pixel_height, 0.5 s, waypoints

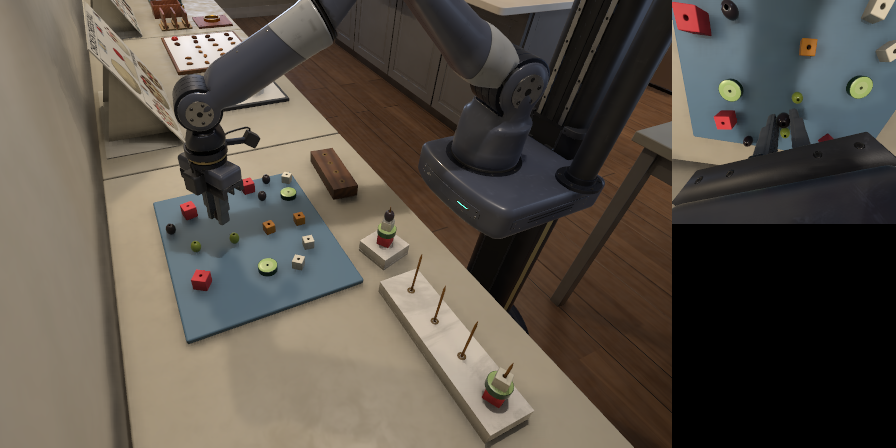R -200 514 597, 0 100 0, 81 0 -59, 18. Base. Camera 590, 3 66 75, 100 -5 0

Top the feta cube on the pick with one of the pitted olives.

R297246110500500500497
